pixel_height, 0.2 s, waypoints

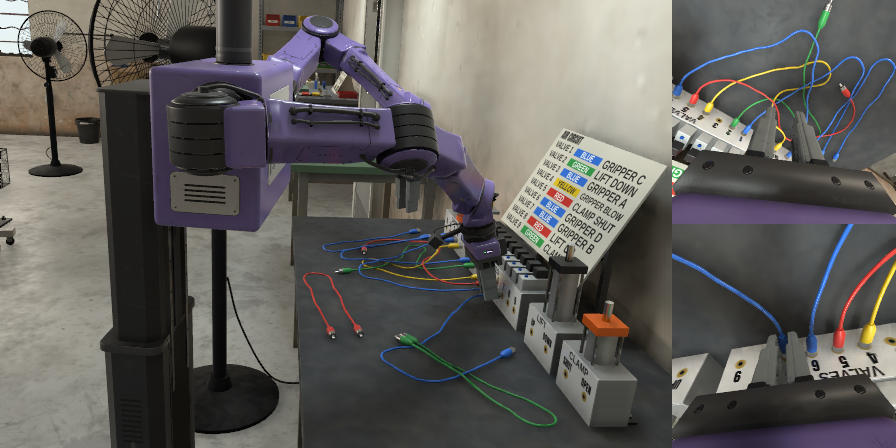R 339 499 1182, 27 96 2, -8 0 100, 12. L 182 377 1377, 6 100 4, -54 0 84, 23. Base. Camera 541, 2 30 95, 100 -5 0

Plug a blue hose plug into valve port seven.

R490291042500500499488 L406204164500500500500 B500500500
